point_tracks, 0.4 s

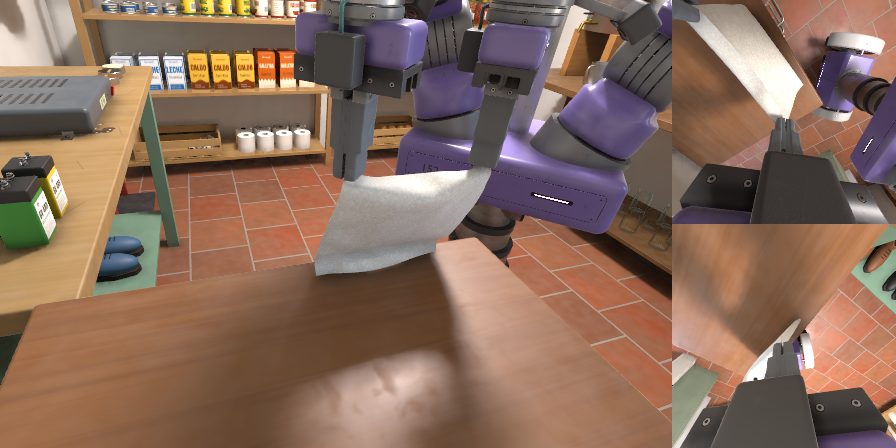R 13 -57 366, -6 84 55, -89 -29 36, 1. L 158 -75 410, -6 84 54, 46 -46 76, 0. Camera 1137, 6 -84 -54
0: (360.7, 19.5, 0.301)
1: (359.2, 164.8, 0.363)
2: (339.0, 159.5, 0.370)
10: (520.4, 25.5, 0.345)
11: (485.9, 148.9, 0.418)
12: (482.7, 155.1, 0.403)

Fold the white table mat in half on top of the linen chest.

0: (378.8, 100.3, 0.287)
1: (373.5, 236.8, 0.349)
2: (353.4, 230.2, 0.356)
10: (542.0, 95.7, 0.332)
11: (502.5, 210.6, 0.405)
12: (499.8, 219.4, 0.389)
